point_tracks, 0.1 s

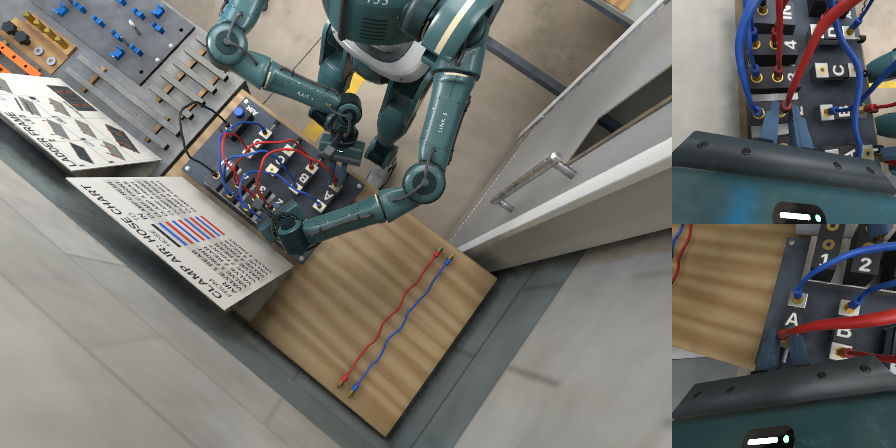R 0 -116 1162, -15 74 65, -97 -23 5, 14. L -168 -39 1135, -36 -33 87, 80 -59 11, 14. Base. Camera 1208, 0 -19 -98
0: (341.9, 140.6, 1.084)
1: (341.2, 181.0, 1.161)
2: (328.7, 178.0, 1.163)
10: (282.7, 223.2, 1.030)
11: (276.1, 204.3, 1.137)
12: (265.5, 211.9, 1.133)
base: (0.000, 0.000, 0.000)

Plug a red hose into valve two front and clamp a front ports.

0: (341.8, 140.5, 1.083)
1: (338.5, 180.3, 1.161)
2: (331.3, 178.6, 1.162)
10: (282.7, 223.7, 1.031)
11: (274.0, 206.3, 1.137)
12: (267.7, 210.8, 1.134)
